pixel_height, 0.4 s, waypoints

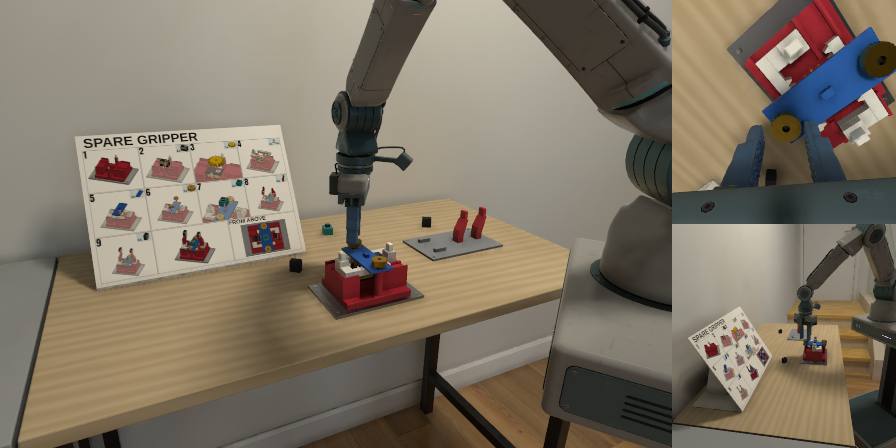R 35 312 800, -1 100 0, -15 0 -99, 34. Base. Camera 415, 0 34 94, 100 -1 0

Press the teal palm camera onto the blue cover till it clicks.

R344212122516454512515 B500500501
